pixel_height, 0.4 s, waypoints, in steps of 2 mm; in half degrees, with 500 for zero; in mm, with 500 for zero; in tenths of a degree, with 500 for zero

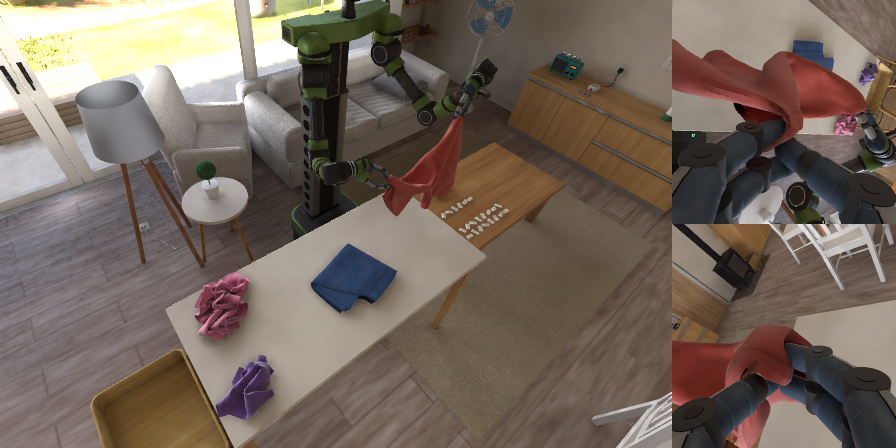R 256 957 1082, 89 43 -14, -39 56 -73, 0, tips 0 -6 145, 12 5 147, -12 3 146. L 561 801 1359, -39 78 -50, -48 -63 -61, 0, tips 0 2 144, 12 -5 148, -12 3 144. Base. Camera 2140, 4 75 66, 100 -5 0

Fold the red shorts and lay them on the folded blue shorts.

R384173624511503505500t500533478i500472484m500475484 L458122646504497496501t500471479i500530482m500519488
